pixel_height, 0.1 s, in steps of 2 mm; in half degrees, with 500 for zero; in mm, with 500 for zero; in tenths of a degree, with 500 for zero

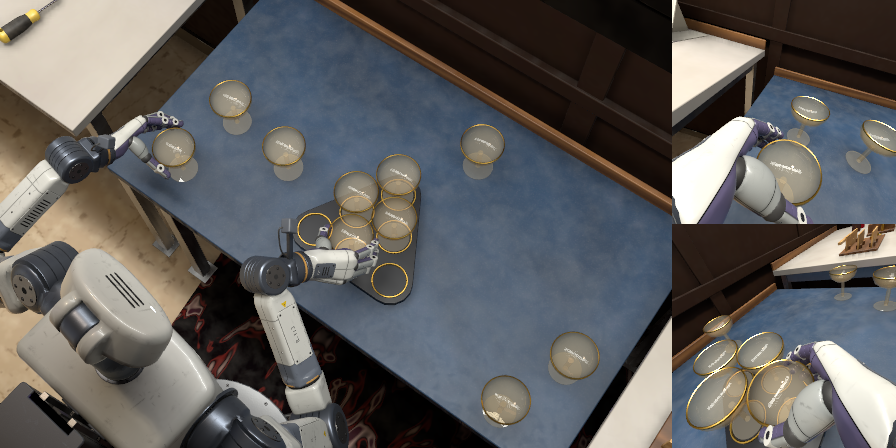R -52 1689 671, 25 63 74, 94 4 -35, 80, tips 15 0 124, 21 98 125, 4 93 125, -13 91 122, -28 92 108. L -420 1698 880, 74 67 -10, -14 0 -99, 96, tips 15 13 123, 21 -105 124, 4 -106 126, -13 -106 122, -28 -104 102. Base. Camera 2560, -4 92 38, 100 5 0

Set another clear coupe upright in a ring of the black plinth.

R348237434500500500485t501514500i499491501m500497500r500500500l500500500 L173149427500500500500t500500501i500500500m500500500r500500500l500500500 B500500500
